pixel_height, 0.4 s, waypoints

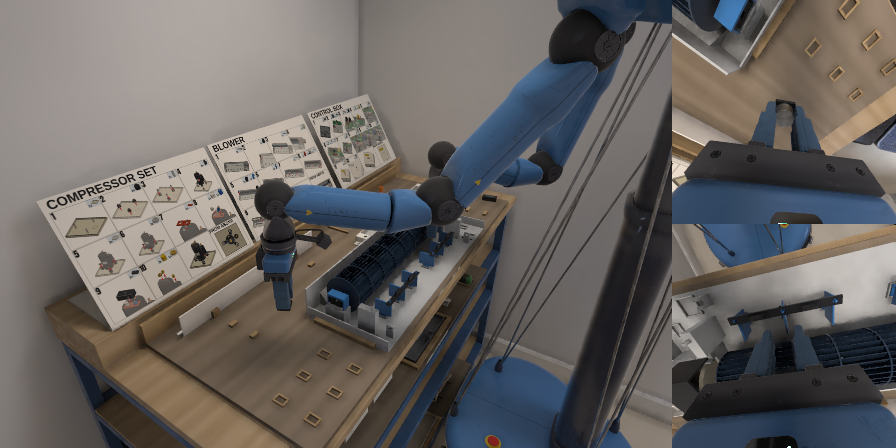R 270 572 1050, -1 100 0, -58 0 -81, 29. L -119 536 701, 0 100 0, -8 0 -100, 25. Base. Camera 666, -1 46 89, 100 2 0

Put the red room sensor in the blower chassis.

R443210133498525507499 L283297130500500500475 B500500500
